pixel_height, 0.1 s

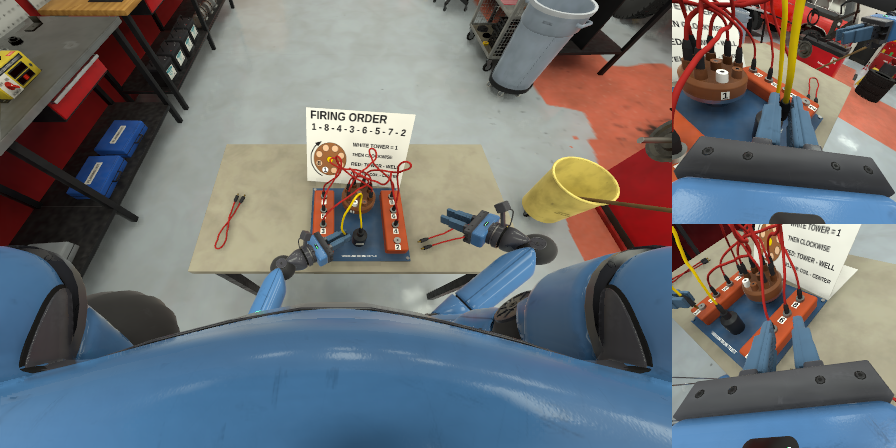R 349 611 338, -61 45 66, 73 0 68, 23. L 30 684 305, 85 10 52, 53 -11 -84, 14. Base. Head 0 63. Camera 832, 0 89 45, 100 0 0

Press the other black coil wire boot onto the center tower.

R447215220 L341231142504484494486 B500500500
